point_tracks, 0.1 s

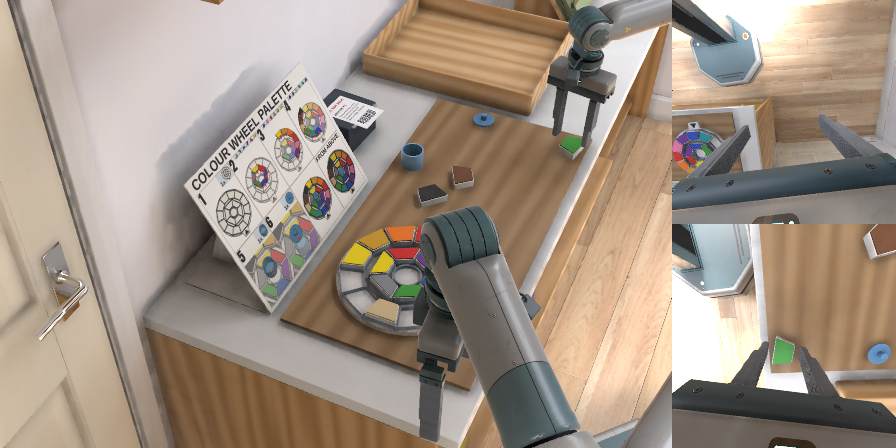R 505 -192 1998, 2 74 68, -79 -40 46, 56. L 141 209 1188, 3 73 68, -38 64 -67, 128. Base. Camera 1302, -3 -73 -68
0: (579.2, 86.8, 1.917)
1: (586.9, 139.9, 1.981)
2: (554.5, 127.2, 2.016)
10: (451.1, 325.3, 1.106)
11: (427.7, 432.8, 1.138)
12: (462.3, 344.7, 1.238)
base: (0.000, 0.000, 0.000)

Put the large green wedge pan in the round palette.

0: (581.1, 87.8, 1.933)
1: (588.5, 140.3, 1.997)
2: (556.7, 127.3, 2.033)
10: (450.5, 325.4, 1.106)
11: (427.2, 432.9, 1.139)
12: (461.8, 344.8, 1.238)
